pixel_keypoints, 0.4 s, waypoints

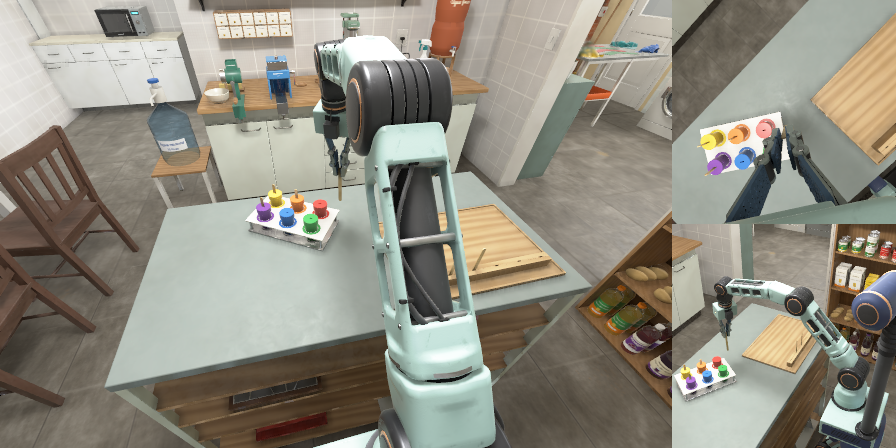R 11 -154 793, 6 63 78, 95 20 -23, 9. Base. Camera 644, 0 -74 -67

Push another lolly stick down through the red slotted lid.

R475357521478412518485413520 B500500500
